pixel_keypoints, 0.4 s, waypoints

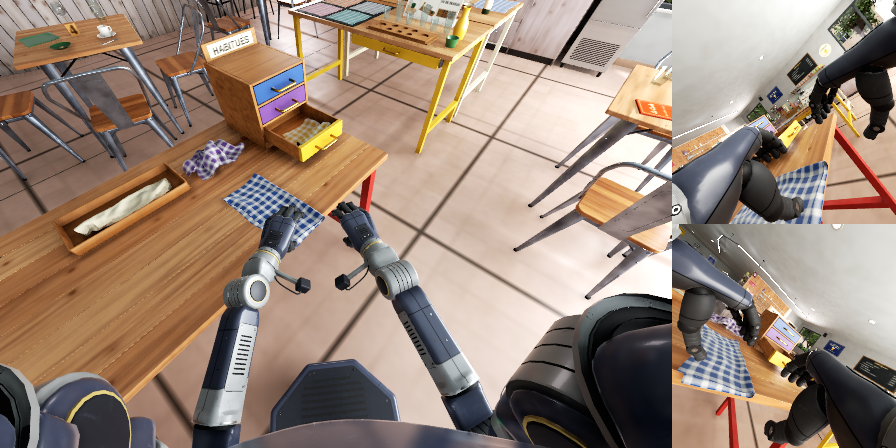R 15 8 692, -28 -2 96, -33 -94 -12, 64, tips 15 7 124, 21 87 126, 4 87 125, -13 87 122, -27 89 109. L -107 15 683, 16 -6 99, -19 98 9, 65, tips 15 -7 124, 21 -86 126, 4 -87 126, -13 -88 122, -28 -89 109. Base. Head -6 54. Camera 662, 0 -58 -81

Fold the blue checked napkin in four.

R521505500510526501499479499t500500500i499500500m500499500r500500500l500500500 L445513500457531500464482499t500500500i500500500m500500500r500500500l500500500 B522382636
